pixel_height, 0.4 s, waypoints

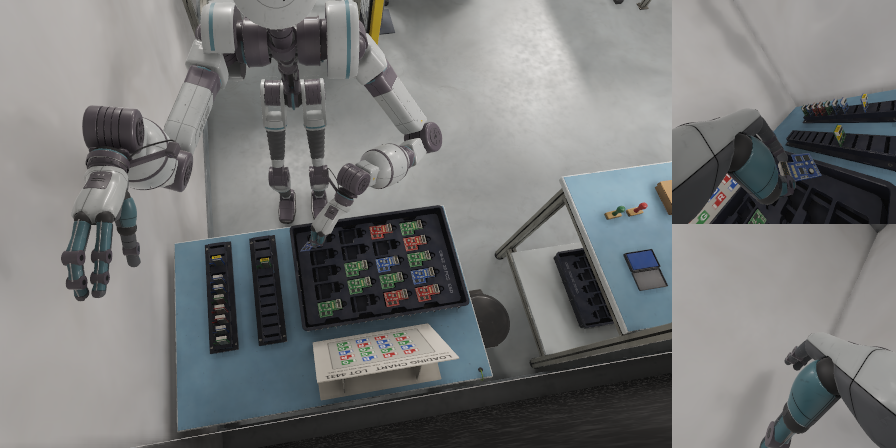R -344 678 209, 4 58 -81, 2 -81 -58, 119, tips 21 -14 152, 30 130 154, 6 130 154. L -35 1395 545, -18 95 -25, 47 31 83, 13, tips 21 -34 153, 23 -79 155, 9 -55 79. Base. Camera 1582, 2 92 40, 100 -2 0

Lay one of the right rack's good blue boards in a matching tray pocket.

R114270903500500500500t500500500i500500500m500500500 L356237152524467532487t503480495i503520494m500500500 B500500500
